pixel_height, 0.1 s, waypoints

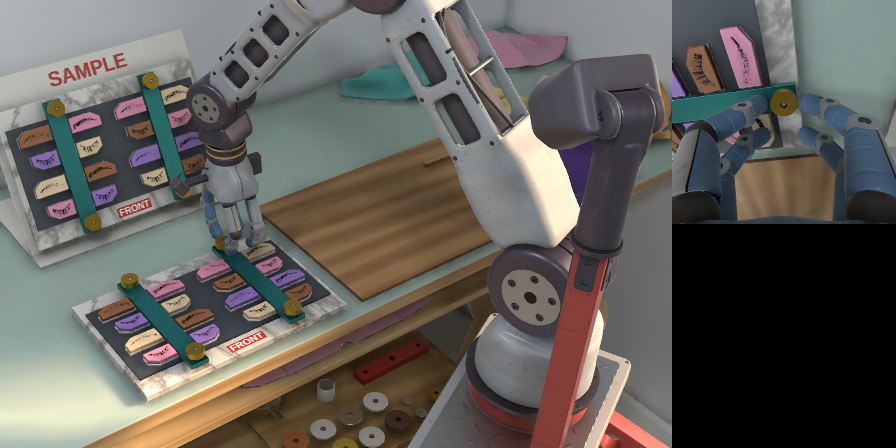R -109 1004 1341, 6 100 3, -51 0 86, 30, tips 18 -23 146, 18 23 147, -18 22 146, -18 -22 146. Base. Camera 1051, 3 59 81, 100 -5 0

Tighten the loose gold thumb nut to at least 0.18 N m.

R227231047500416500500t500499500i500500500m500500500r500500500 B500500500
